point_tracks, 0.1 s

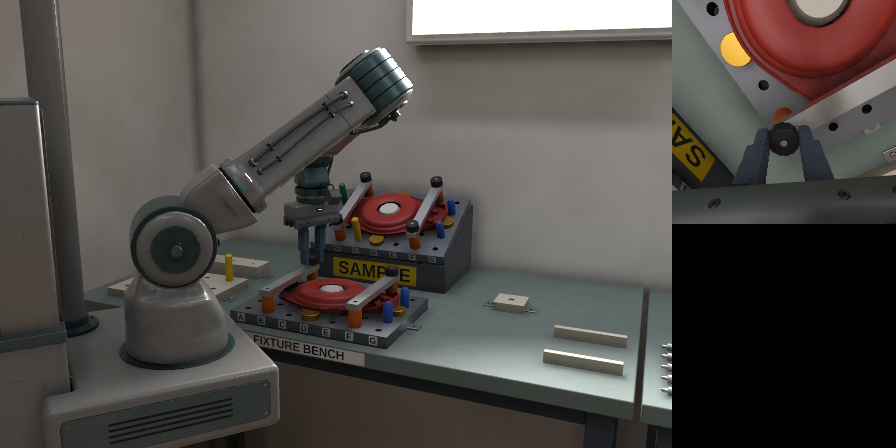R -51 70 1408, 0 97 23, -79 14 -59, 27. Base. Camera 455, 0 -98 -22
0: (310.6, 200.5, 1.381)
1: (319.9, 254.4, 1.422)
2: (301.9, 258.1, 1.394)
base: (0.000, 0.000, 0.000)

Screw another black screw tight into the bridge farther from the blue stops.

0: (310.4, 200.5, 1.381)
1: (315.4, 256.1, 1.408)
2: (306.0, 256.4, 1.406)
